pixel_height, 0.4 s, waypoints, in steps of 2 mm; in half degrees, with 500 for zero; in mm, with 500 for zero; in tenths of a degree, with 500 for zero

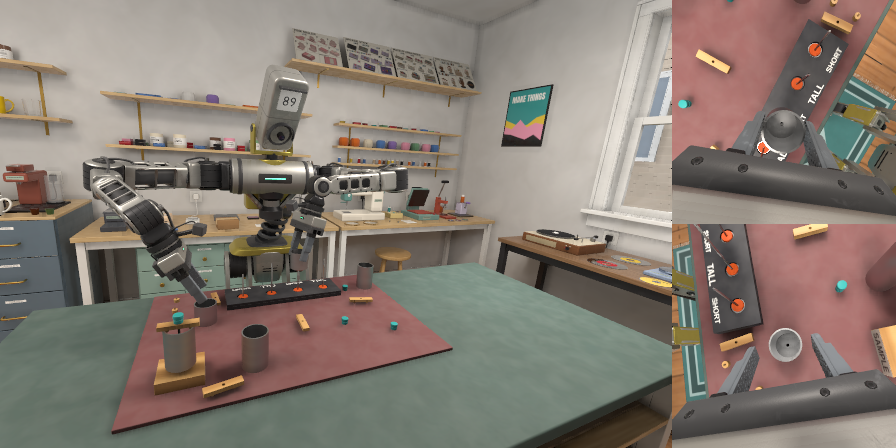R -305 335 686, 46 87 20, 39 0 -92, 72. L -94 292 863, -24 95 -19, -61 1 79, 51. Base. Camera 1269, 1 22 98, 100 -6 0

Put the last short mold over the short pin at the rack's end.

R202294460 L297260478500500500494
